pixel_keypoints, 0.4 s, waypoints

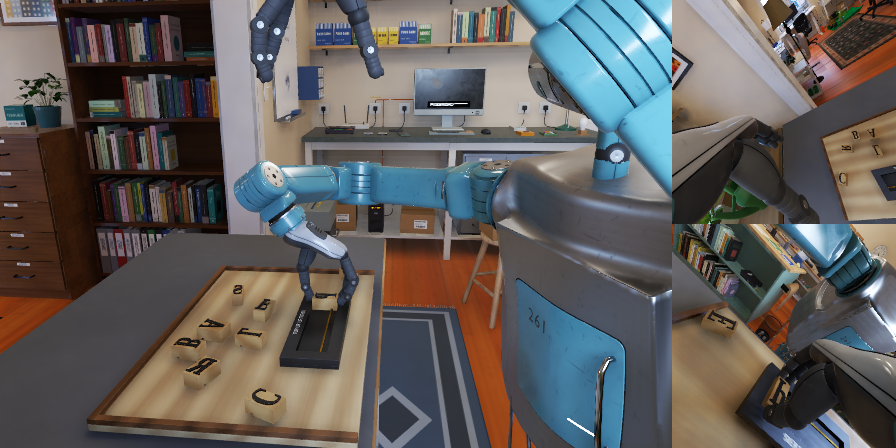R -18 124 878, 1 96 27, 99 2 -11, 40, tips 15 19 124, 21 74 125, 4 74 125. L -15 -161 511, 1 96 29, 96 -9 26, 96, tips 15 12 123, 21 -106 124, 4 -106 125. Base. Camera 1280, -1 -96 -29

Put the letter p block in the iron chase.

R488504500471600500508602500t500497500i500503500m500503500 L482106500 B500500500
